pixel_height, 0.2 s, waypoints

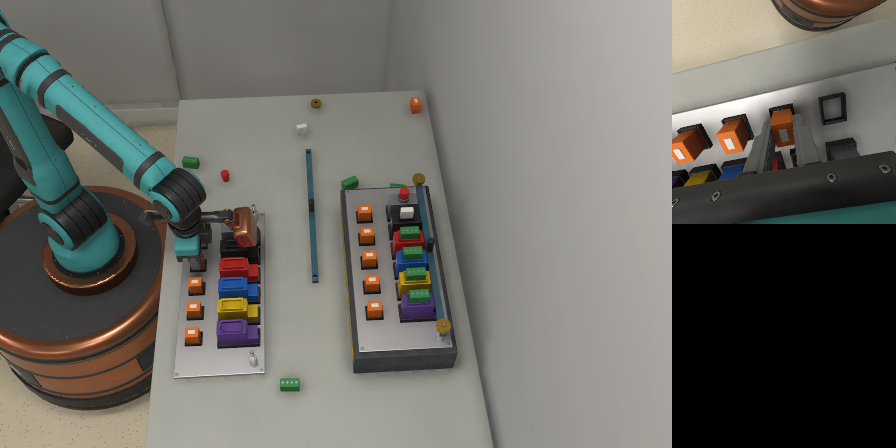R -302 1299 860, 0 100 0, -6 0 100, 21. Camera 1338, 0 81 59, 100 0 0

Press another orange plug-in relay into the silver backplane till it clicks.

R196261025500500500480
